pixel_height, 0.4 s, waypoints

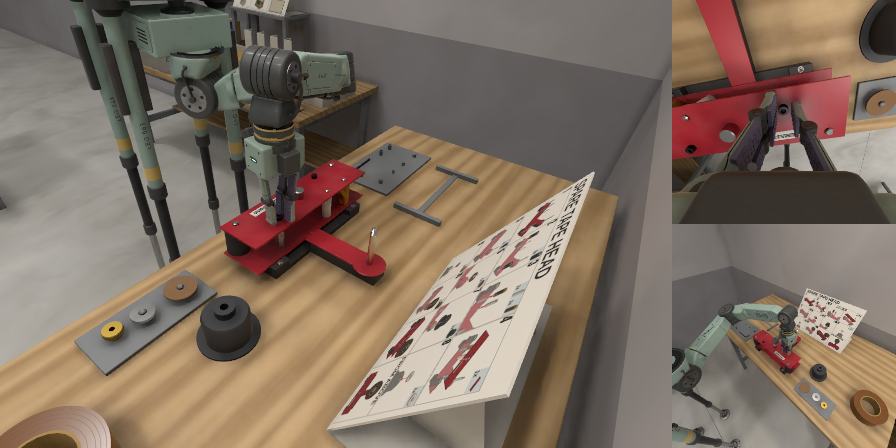R -85 414 567, 0 100 0, -73 0 -68, 18. Base. Camera 522, 3 61 79, 100 -5 0

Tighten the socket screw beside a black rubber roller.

R278211108500443501500
